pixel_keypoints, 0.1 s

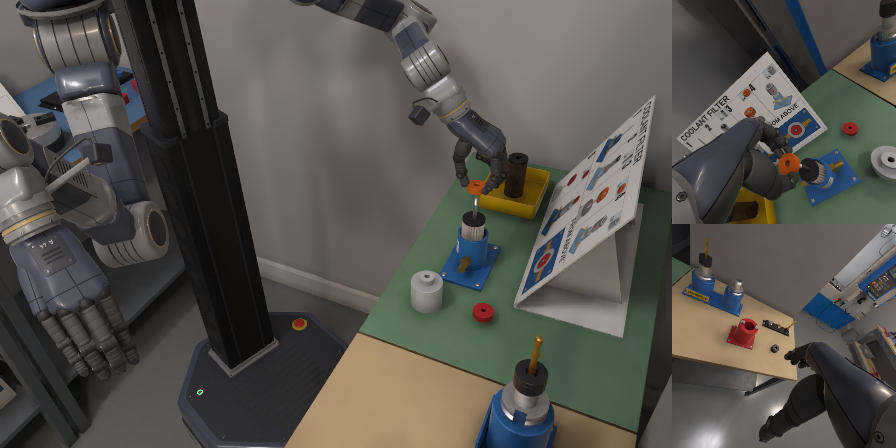R -274 125 687, 7 77 63, 65 44 -62, 96, tips 15 -12 123, 21 106 124, 4 106 125, -13 107 122, -28 104 102. L 264 -76 1077, 7 77 63, -88 -25 40, 26, tips 15 -25 124, 24 -65 125, 6 -66 126, -10 -42 57, -22 -41 52. Base. Camera 838, -7 -78 -63

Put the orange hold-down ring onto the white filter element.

R234543500252616500291697500 L645358502632440499647445505t501483496i499508498m500509497r500499499l500499499 B500500500
